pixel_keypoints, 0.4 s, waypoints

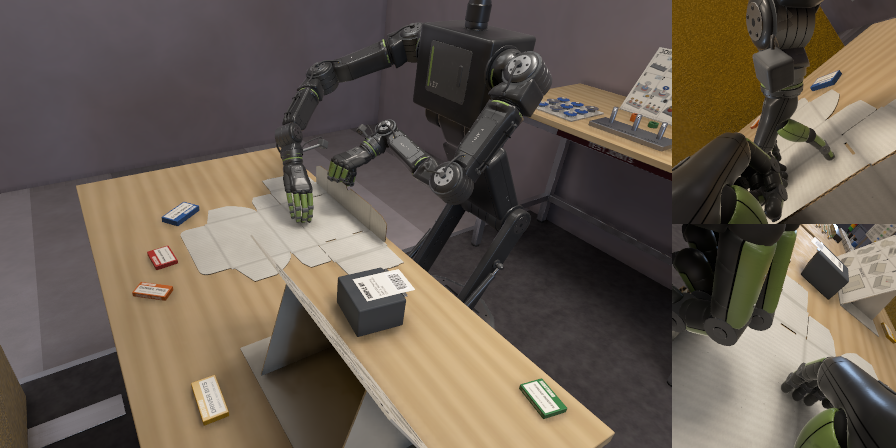R -99 -40 1392, -6 85 52, 34 50 -80, 79, tips 12 0 124, 21 94 125, 3 94 125, -12 95 122, -28 96 106. L -4 -112 1405, -34 88 34, 80 8 60, 8, tips 17 -14 107, 20 -31 83, 6 -44 74, -10 -40 67, -21 -39 60. Base. Camera 729, 3 -85 -53

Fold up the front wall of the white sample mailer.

R468433515463476512473498517t511502502i500500500m502501501r500500500 L506406486493462482488461485t499499500i500499501m500500499r500500499l500500500 B500500500
